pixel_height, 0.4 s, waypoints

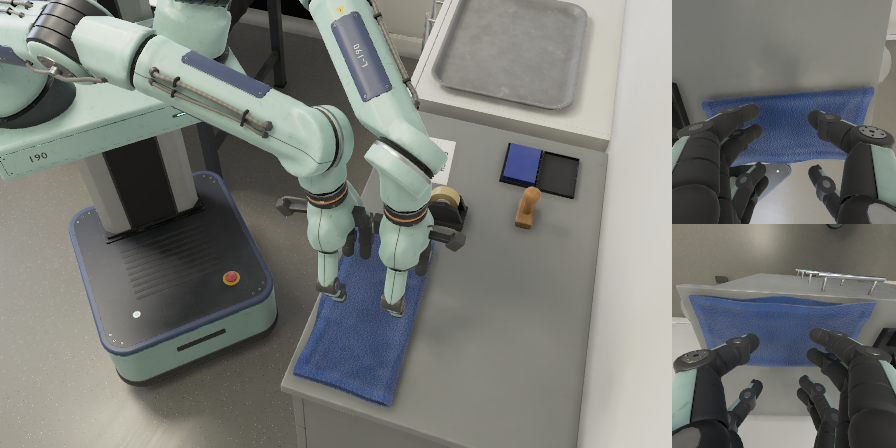R 22 851 597, 17 98 -3, 32 -3 95, 65, tips 0 -44 177, 15 43 178, -15 43 178. L 112 850 566, 8 100 -2, -33 1 -94, 62, tips 0 43 176, 15 -41 178, -15 -41 178. Camera 1094, 0 78 63, 100 0 0

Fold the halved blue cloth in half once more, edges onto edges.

R347271235500500500501i500501500m500501500 L403287236500500501503t500502500i500498500m500499500
